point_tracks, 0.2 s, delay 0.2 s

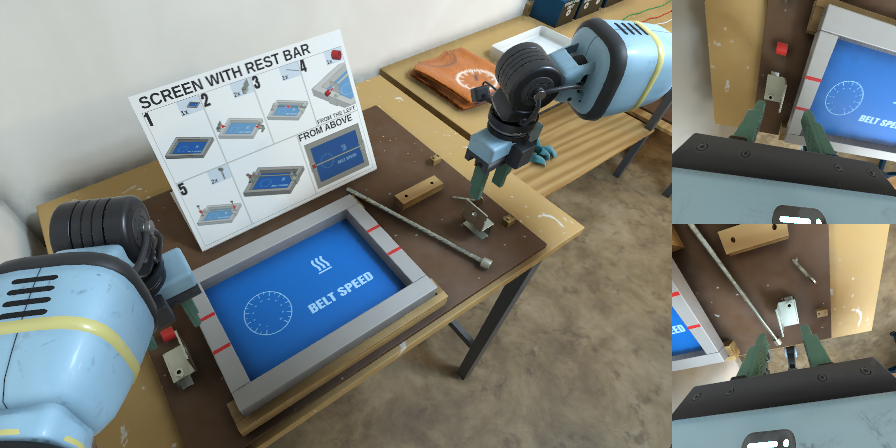R 265 -68 734, 2 64 77, 84 -43 34, 46. L -224 142 573, 2 64 77, 84 -43 34, 52. Base. Camera 1532, -2 -64 -77
0: (507.1, 128.5, 0.641)
1: (472.8, 191.9, 0.722)
2: (499.9, 177.0, 0.745)
10: (137.4, 280.0, 0.481)
11: (195.7, 314.0, 0.585)
12: (144.7, 340.9, 0.561)
base: (0.000, 0.000, 0.000)

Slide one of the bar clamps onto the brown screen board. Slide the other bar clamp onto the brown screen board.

0: (534.8, 97.2, 0.607)
1: (481.4, 175.0, 0.677)
2: (535.8, 145.7, 0.721)
10: (125.6, 250.2, 0.443)
11: (211.0, 281.5, 0.557)
12: (111.6, 332.0, 0.513)
